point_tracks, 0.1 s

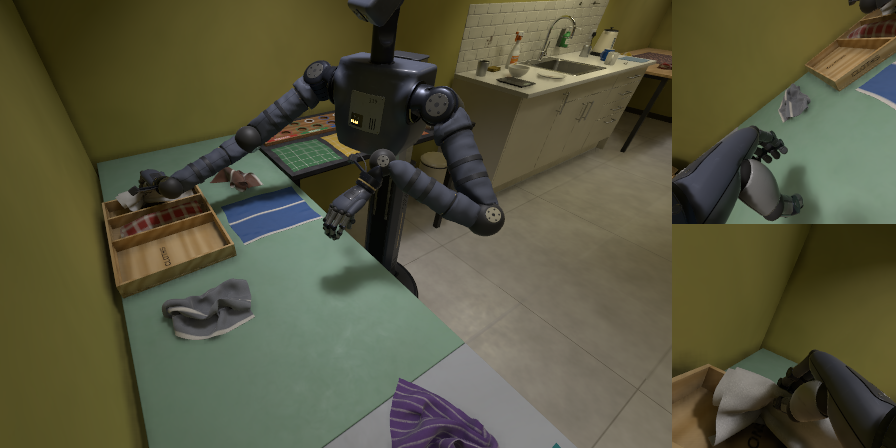R -710 -126 1218, -59 42 69, -43 -88 17, 0, tips 15 39 125, 22 53 126, 4 50 126, -13 48 121, -28 90 109. L 9 13 947, -13 83 54, 79 -24 56, 60, tips 15 -9 124, 21 -84 125, 4 -84 125, -13 -85 122, -28 -87 109. Base. Camera 732, 2 -79 -61
0: (150.0, 172.1, 1.135)
1: (144.6, 191.5, 1.217)
2: (142.8, 186.8, 1.220)
3: (0.015, 0.039, 0.125)
4: (0.022, 0.053, 0.126)
5: (0.004, 0.050, 0.126)
6: (-0.013, 0.048, 0.121)
7: (-0.028, 0.090, 0.109)
10: (344.4, 190.8, 0.883)
11: (348.9, 224.2, 0.970)
12: (327.2, 231.1, 0.925)
13: (0.015, -0.009, 0.124)
14: (0.021, -0.084, 0.125)
15: (0.004, -0.084, 0.125)
16: (-0.013, -0.085, 0.122)
17: (-0.028, -0.087, 0.109)
base: (0.000, 0.000, 0.000)

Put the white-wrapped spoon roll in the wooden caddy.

0: (150.2, 172.8, 1.135)
1: (144.8, 192.4, 1.216)
2: (143.0, 187.8, 1.219)
3: (0.017, 0.058, 0.118)
4: (0.020, 0.041, 0.122)
5: (0.004, 0.044, 0.123)
6: (-0.013, 0.048, 0.122)
10: (344.5, 190.8, 0.883)
11: (349.0, 224.2, 0.970)
12: (327.3, 231.0, 0.925)
17: (-0.027, -0.086, 0.110)
